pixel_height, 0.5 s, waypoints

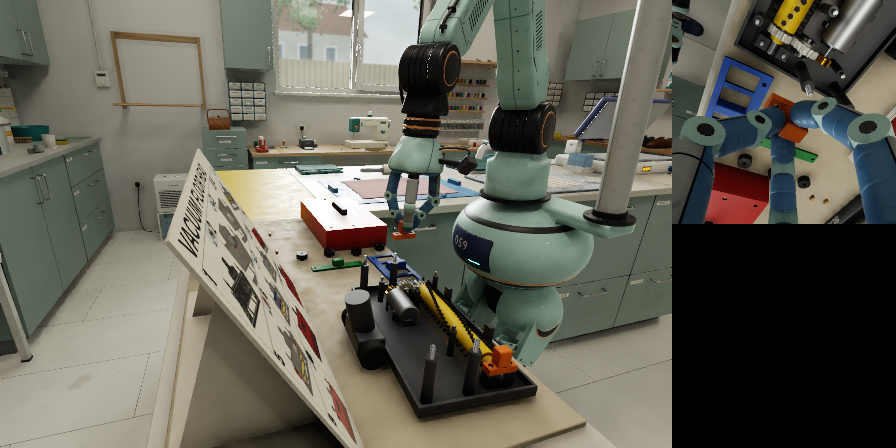R 133 201 597, -5 100 -2, -97 -5 -26, 8, tips 0 -8 145, 13 6 146, -12 6 146. Base. Camera 353, 1 33 94, 100 -2 0

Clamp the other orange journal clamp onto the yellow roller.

R422250101499502500492t500506497i486496493m513495493 B500500500
